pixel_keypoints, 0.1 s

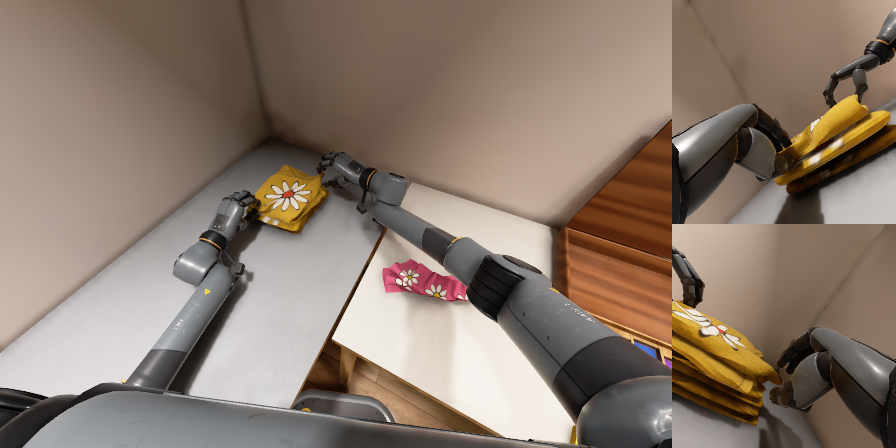R -28 -148 780, -55 9 83, -54 -79 -28, 32, tips 17 23 124, 26 71 125, 6 71 125, -15 71 121. L -232 -45 718, 29 -27 92, -18 93 32, 6, tips 17 -38 122, 25 -60 124, 6 -62 124, -14 -58 121. Base. Camera 1372, 0 -63 -78

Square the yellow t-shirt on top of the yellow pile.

R516413494498440496487416493t500498500i500502500m500502500r500502500 L389490500418479498418470502t500498500i500502499m500501499r500500500 B500500500
